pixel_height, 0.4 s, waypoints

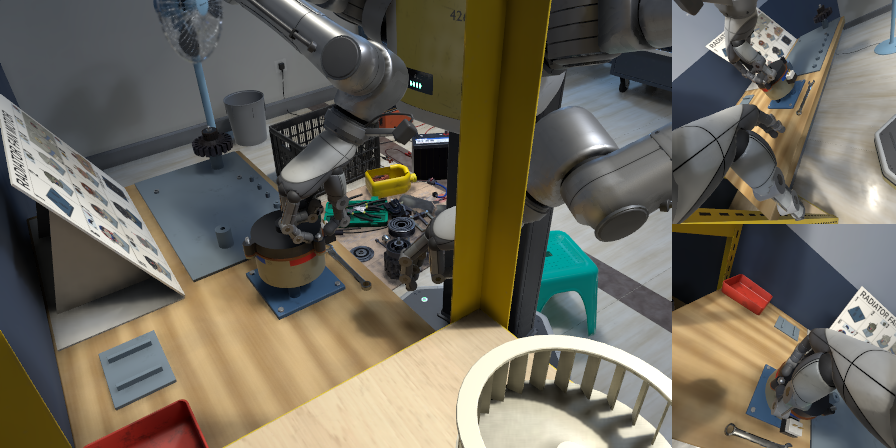R -63 447 627, -1 100 0, -90 -1 -43, 7, tips 17 34 122, 18 67 124, 7 47 80, -11 43 71. L 124 486 556, 0 100 0, 98 0 -21, 104, tips 9 10 133, 26 -112 134, 7 -112 135, -11 -43 71. Base. Camera 553, -5 56 82, 100 8 0

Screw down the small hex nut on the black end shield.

R317236105500444499501t500500500i500500500m500500500r500500500 L457279067500500500499t500500501i500500500m500499500r500500500 B500500500
